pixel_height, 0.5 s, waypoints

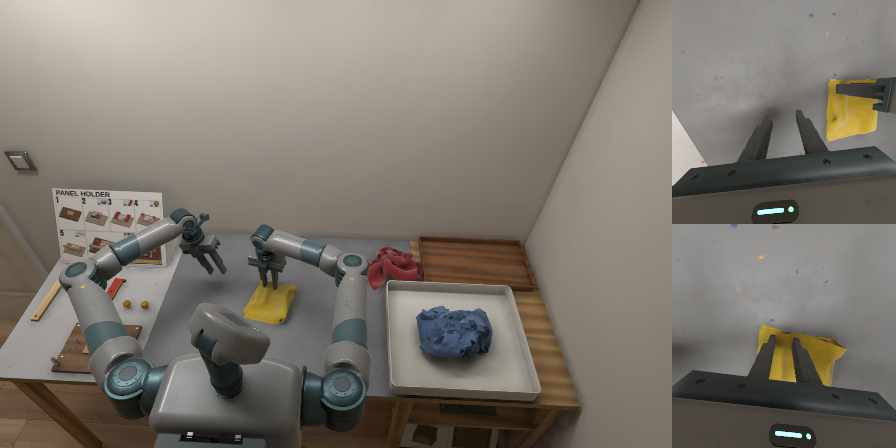R -229 1332 1018, 0 100 0, 96 0 -27, 30. L -423 1267 1033, 26 96 -1, 95 -26 -18, 44. Base. Camera 1349, 1 70 71, 100 -2 0

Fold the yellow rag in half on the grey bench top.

R269283017500500500516 L216269082 B500500500
